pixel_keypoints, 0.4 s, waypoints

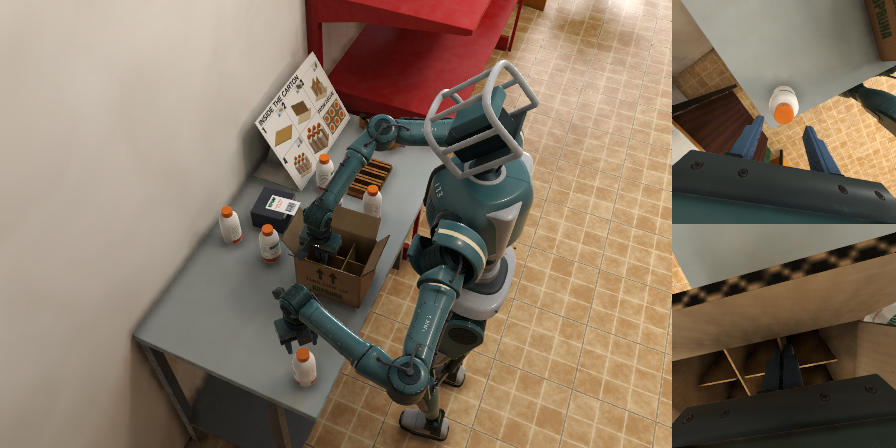R -39 100 1772, 4 56 83, -92 -29 25, 2. L -87 302 1525, 2 63 78, 92 -31 23, 55. Base. Camera 2432, -1 -63 -78

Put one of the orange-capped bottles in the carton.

R483516501491552500480547502 L462642500 B500500500
